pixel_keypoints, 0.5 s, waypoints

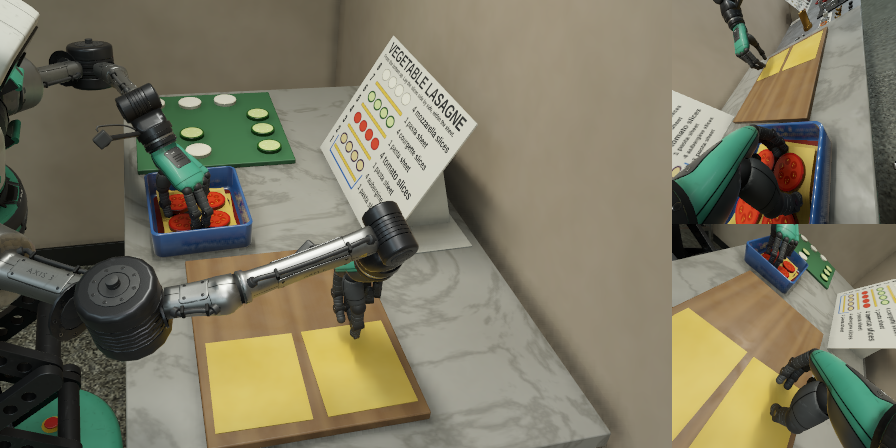R 22 146 1023, -2 91 43, -27 -41 87, 27, tips 15 26 124, 24 68 126, 6 68 126, -10 41 65, -21 39 59. L -284 -10 1267, -6 82 57, -82 -36 44, 60, tips 15 -9 124, 23 -84 125, 6 -84 125, -10 -40 66, -21 -39 59. Base. Camera 771, 6 -82 -57

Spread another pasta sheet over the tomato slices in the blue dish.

R516542502517659504509635500t500500500i500500500m500500500r500500500l500500500 L339360477328436480361459477t500502500i500498500m500498500r500500501l500500500 B500500500
